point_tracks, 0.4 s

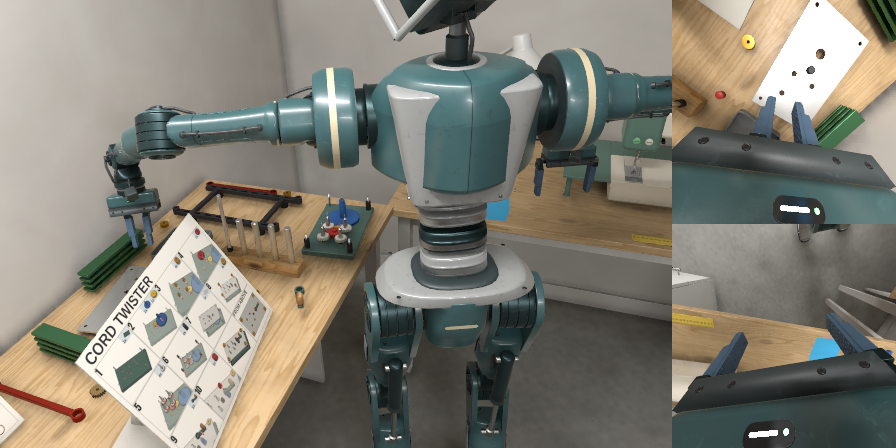R 558 -88 1369, 7 83 55, -100 8 2, 110. L -468 41 1342, 12 95 28, -99 15 -9, 24. Base. Camera 869, -7 -83 -55
0: (568.9, 143.2, 1.303)
1: (587.5, 185.4, 1.368)
2: (534.7, 189.5, 1.370)
10: (131.0, 191.8, 1.309)
11: (132.4, 241.3, 1.340)
12: (151.0, 238.6, 1.344)
base: (0.000, 0.000, 0.000)

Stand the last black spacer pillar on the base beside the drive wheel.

0: (569.0, 143.1, 1.303)
1: (587.6, 185.4, 1.368)
2: (534.8, 189.4, 1.370)
10: (121.2, 213.2, 1.252)
11: (121.9, 265.3, 1.276)
12: (141.5, 262.5, 1.280)
